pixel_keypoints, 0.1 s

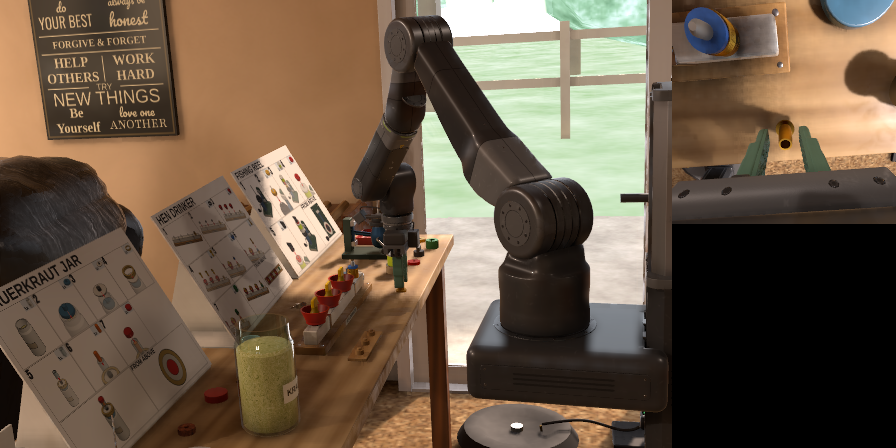R 145 124 1958, 7 97 23, 25 -24 94, 34. Base. Camera 1409, -7 -97 -23

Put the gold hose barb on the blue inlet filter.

R560504500562583506565578494
